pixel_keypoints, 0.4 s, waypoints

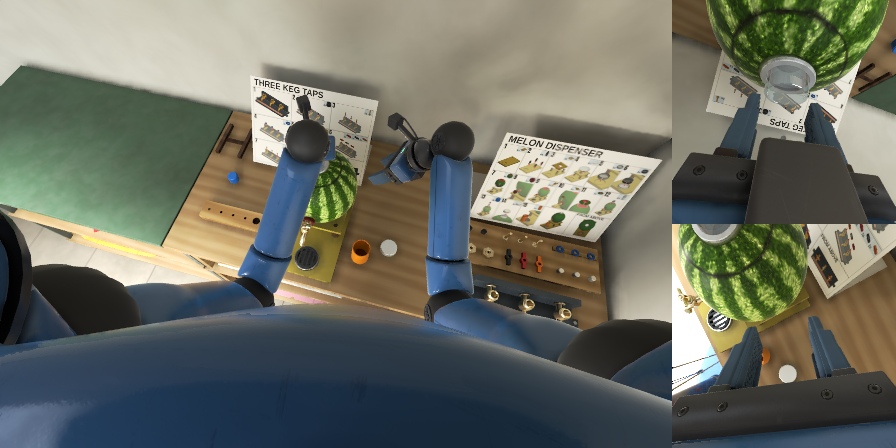R 113 -132 755, -45 8 89, 56 -75 35, 50. L -49 -178 751, 0 -15 99, -100 0 0, 50. Base. Camera 962, 0 -41 -91

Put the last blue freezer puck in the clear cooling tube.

R576400500 L474383458463391464492390465 B500500500
